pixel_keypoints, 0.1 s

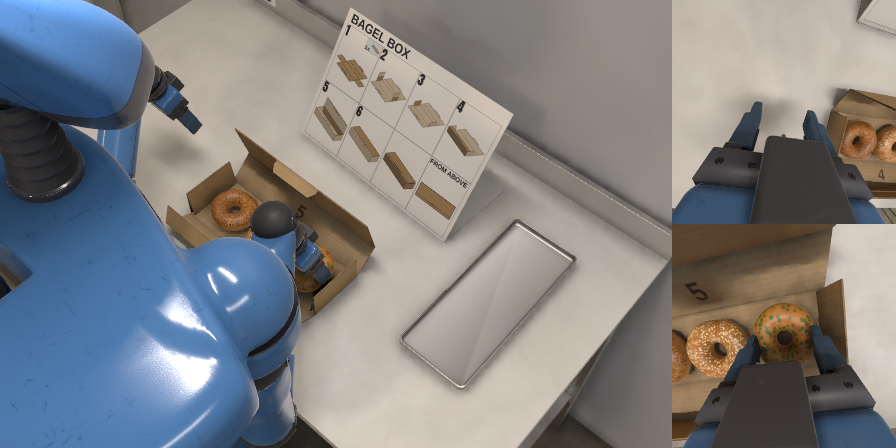R -53 77 1568, 23 36 91, 73 56 -40, 72. L -317 -220 1703, 30 36 88, 72 53 -46, 60. Base. Camera 1356, 0 -59 -81

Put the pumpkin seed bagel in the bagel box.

R454530504456541503488580504 L320298500 B500500500
